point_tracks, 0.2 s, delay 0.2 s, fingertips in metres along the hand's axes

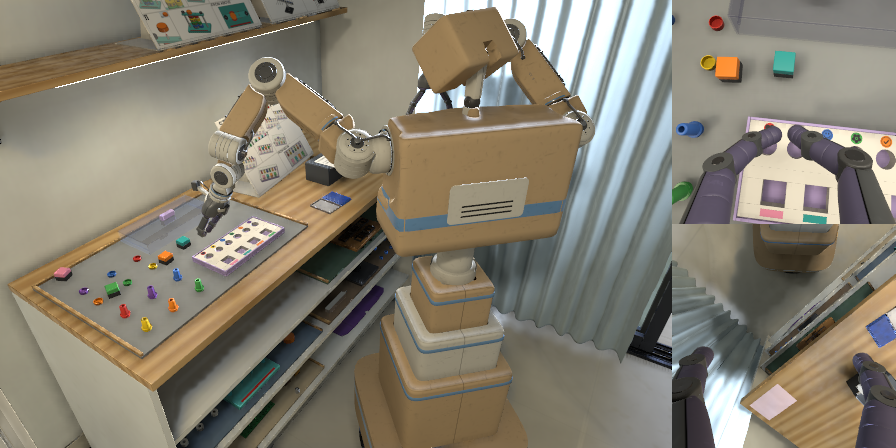R 302 -345 1501, 2 84 54, -98 12 -15, 126, tips 0 -74 146, 0 74 147. L -372 20 1337, -41 65 64, 41 -50 76, 4, tips 0 11 146, 0 -9 146. Base. Camera 1600, -2 -84 -54
0: (431.9, 78.6, 1.437)
1: (449.9, 114.3, 1.512)
2: (406.8, 118.1, 1.490)
3 thumb: (0.000, -0.074, 0.146)
4 index: (0.000, 0.074, 0.147)
10: (215.8, 201.6, 1.260)
11: (208.2, 227.6, 1.346)
12: (202.9, 232.0, 1.328)
13 thumb: (0.000, 0.011, 0.146)
14 index: (0.000, -0.009, 0.146)
base: (0.000, 0.000, 0.000)

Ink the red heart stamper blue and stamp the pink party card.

10: (189.9, 215.8, 1.196)
11: (181.5, 243.0, 1.279)
12: (174.6, 251.2, 1.247)
13 thumb: (0.000, 0.017, 0.146)
14 index: (0.000, -0.018, 0.147)
